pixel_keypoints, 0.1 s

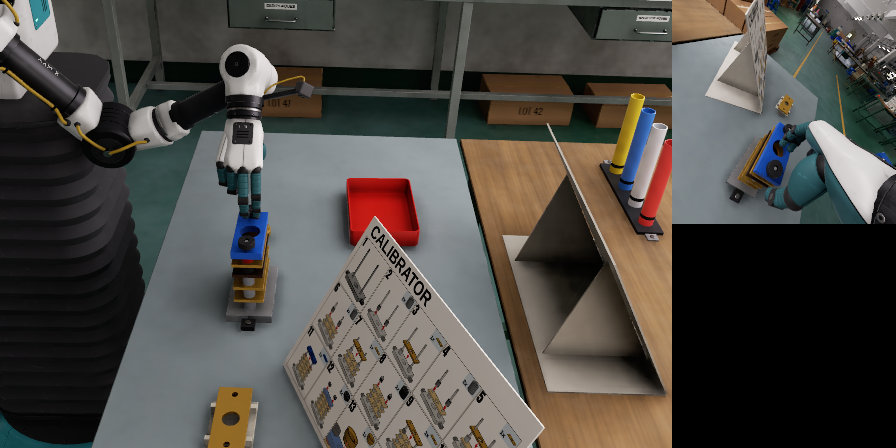R -145 -44 1251, -2 81 58, -1 58 -81, 63, tips 15 8 124, 24 86 126, 6 86 126, -10 40 66, -21 39 59. Base. Camera 1683, 3 -81 -58

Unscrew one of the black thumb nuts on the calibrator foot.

R413375503418449499413482506t500505500i500491500m500495500r500500500l500500500 B500500500
